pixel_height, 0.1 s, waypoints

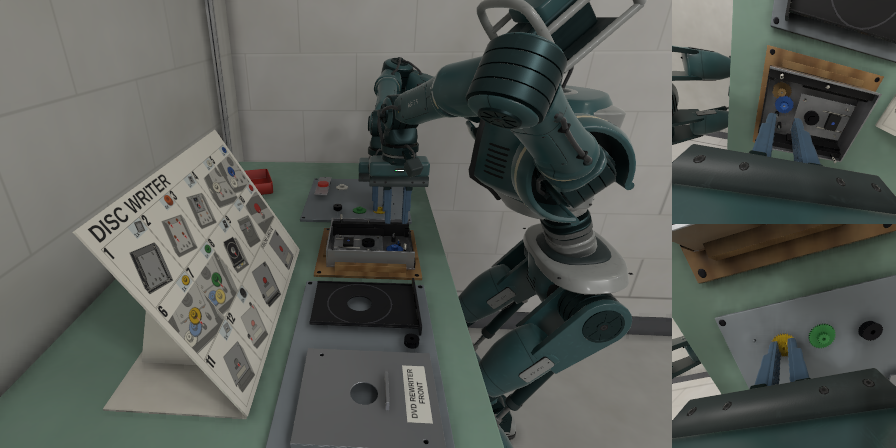R 107 433 966, 0 100 0, -100 0 7, 12. L 117 364 759, 1 100 0, -100 1 7, 23. Base. Camera 448, -1 45 89, 100 1 0

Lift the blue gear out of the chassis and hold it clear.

R379206012500500500495 L396216083500500500500 B501500500
